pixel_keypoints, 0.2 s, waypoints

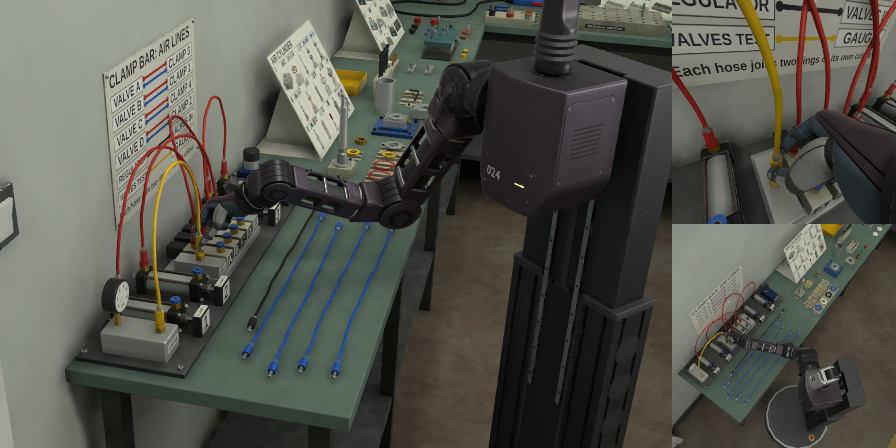R -262 27 1773, -52 85 6, -53 -38 76, 2, tips 13 28 104, 18 48 105, 6 38 53, -8 34 48, -17 32 46. Base. Camera 924, 3 -89 -45

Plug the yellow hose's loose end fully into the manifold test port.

R398443501367524502364519499t504518493i499484493m500499502r500500500l501500500 B500500500
